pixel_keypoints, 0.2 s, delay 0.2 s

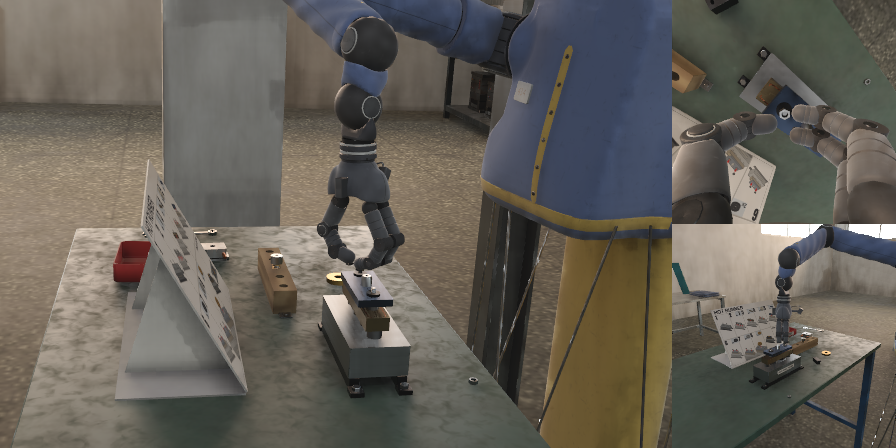R 36 68 1368, 0 97 24, 76 16 -63, 16, tips 0 -20 159, 15 18 160, -15 18 160. Base. Camera 604, 5 -96 -29

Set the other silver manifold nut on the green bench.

R521460502515563498526566505t500507500i500492500m500492500 B500500500
